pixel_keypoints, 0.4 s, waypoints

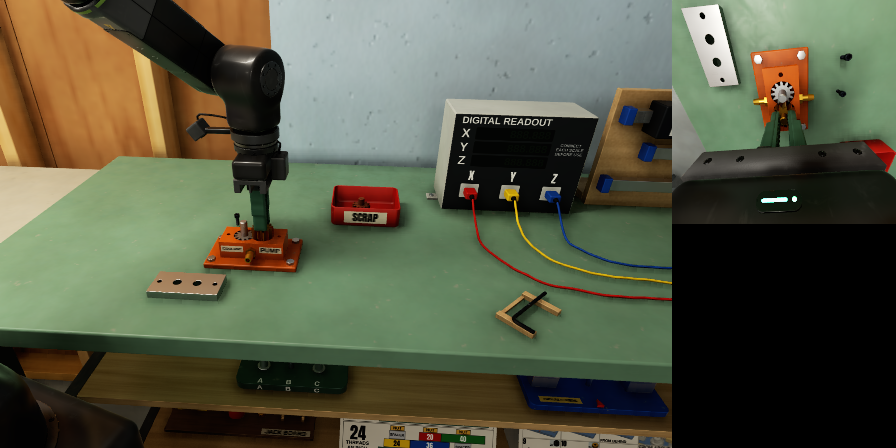R -120 -7 709, -2 87 50, 6 -49 87, 11. Camera 415, 2 -87 -49

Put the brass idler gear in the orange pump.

R420391503424500509426490496
